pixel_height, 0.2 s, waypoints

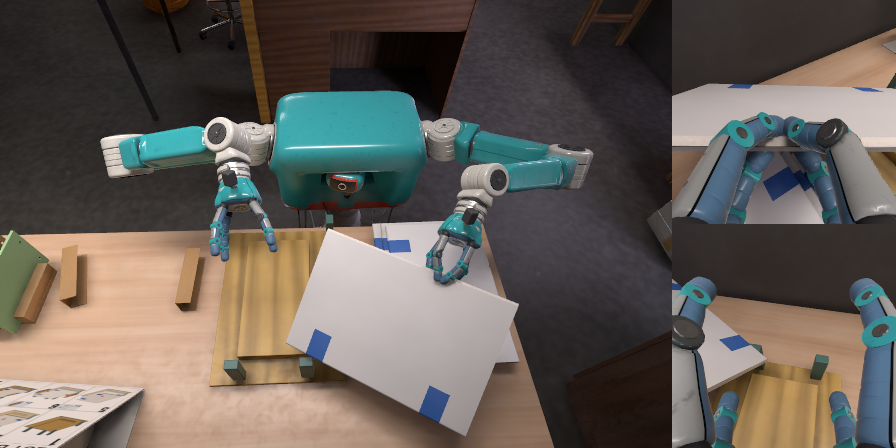R -154 601 363, 21 41 -89, -75 65 12, 119, tips 0 -67 125, 65 0 126, 0 65 126, -65 0 126. L 215 652 330, -44 38 -81, -76 -64 11, 13, tips 0 7 123, 7 0 123, 0 -20 120, -22 0 121. Base. Camera 955, 2 82 57, 100 -2 0

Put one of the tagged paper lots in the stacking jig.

R265248363502504500491t500507498i494500497m500494497r506500497 L430285304497480503487t501471474i460503449m503530483r534506478 B500500500
